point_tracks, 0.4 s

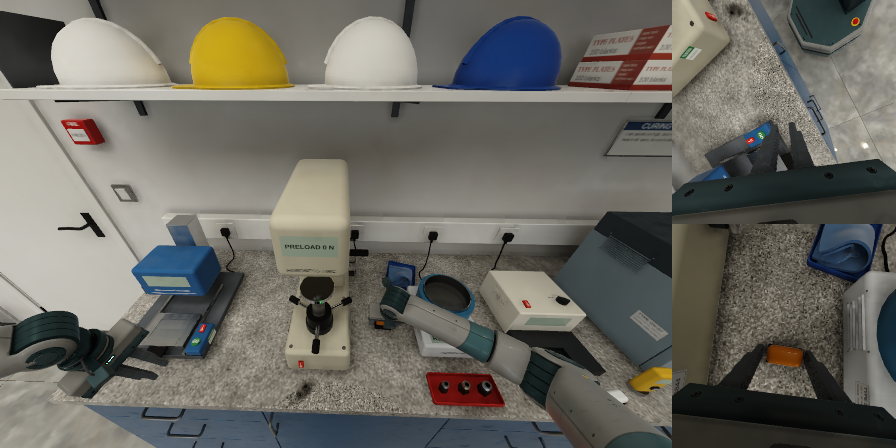R 176 369 837, 4 58 81, 99 6 -8, 75. L -451 363 562, 11 66 74, -39 71 -58, 19. Camera 1658, 0 -83 -56
0: (386.9, 313.5, 0.740)
1: (369.2, 320.5, 0.841)
2: (395.0, 322.9, 0.833)
10: (115.2, 357.0, 0.473)
11: (148.4, 376.1, 0.551)
12: (161.6, 359.2, 0.574)

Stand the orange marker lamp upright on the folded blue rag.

0: (387.0, 313.3, 0.740)
1: (371.8, 320.6, 0.841)
2: (392.5, 322.6, 0.834)
10: (115.2, 357.1, 0.473)
11: (148.4, 376.1, 0.551)
12: (161.6, 359.2, 0.573)
